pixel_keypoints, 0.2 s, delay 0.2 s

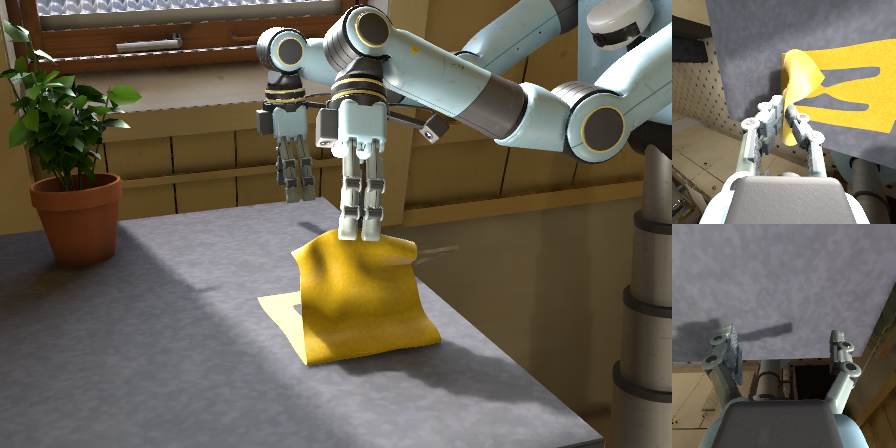R -72 -51 1324, 5 96 28, -28 -26 92, 104. L 24 12 887, -1 97 -23, -19 22 96, 3. Camera 380, -5 -96 -28

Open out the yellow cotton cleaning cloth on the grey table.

R450344500 L518360510518514499521506505
